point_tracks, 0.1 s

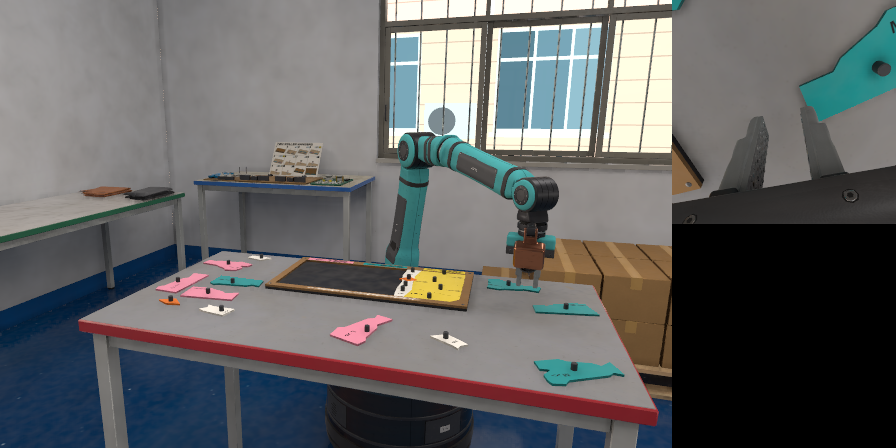R 483 146 1259, -1 98 21, 92 9 -38, 28. Base. Camera 477, 0 -98 -21
0: (530.4, 234.6, 1.233)
1: (516.0, 279.5, 1.268)
2: (536.4, 282.0, 1.249)
base: (0.000, 0.000, 0.000)

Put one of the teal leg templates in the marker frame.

0: (559.9, 239.5, 1.216)
1: (544.9, 285.0, 1.251)
2: (566.0, 287.5, 1.232)
